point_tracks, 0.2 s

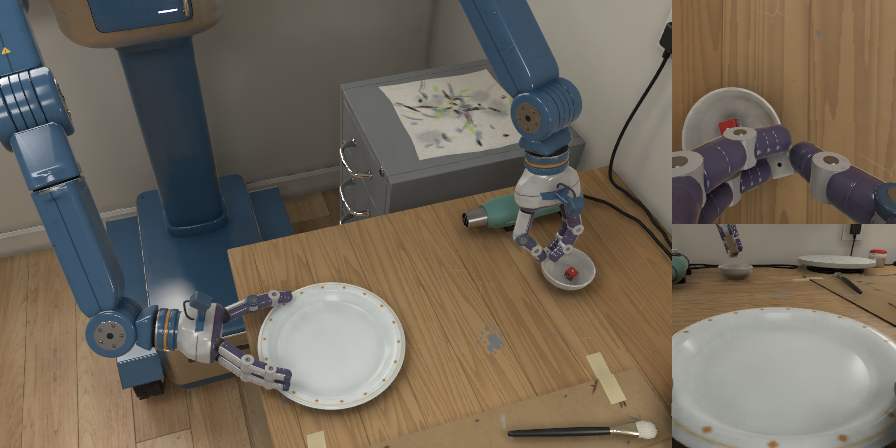R -80 164 928, 99 8 12, 3 68 -73, 126, tips 0 -75 145, 12 74 147, -12 74 147. L 326 41 978, 18 84 51, -96 26 -8, 4, tips 0 11 144, 12 -4 143, -12 -14 147. Camera 823, 0 -68 -73
0: (197.1, 330.2, 0.913)
1: (281.9, 296.9, 0.981)
2: (279.0, 377.9, 0.874)
3: (0.000, -0.075, 0.145)
4: (0.012, 0.074, 0.147)
5: (-0.012, 0.074, 0.147)
10: (545.9, 181.7, 0.916)
11: (539.6, 251.8, 0.977)
12: (553.9, 247.8, 0.979)
13: (0.000, 0.011, 0.144)
14: (0.012, -0.004, 0.143)
15: (-0.012, -0.014, 0.147)

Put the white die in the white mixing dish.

0: (197.1, 331.0, 0.916)
1: (281.6, 298.1, 0.985)
2: (278.7, 378.8, 0.878)
3: (0.000, -0.073, 0.146)
5: (-0.012, 0.074, 0.146)
10: (563.0, 182.1, 0.934)
11: (557.5, 250.5, 0.994)
12: (569.3, 247.0, 0.996)
13: (0.000, 0.004, 0.141)
14: (0.012, -0.005, 0.143)
15: (-0.012, -0.003, 0.142)
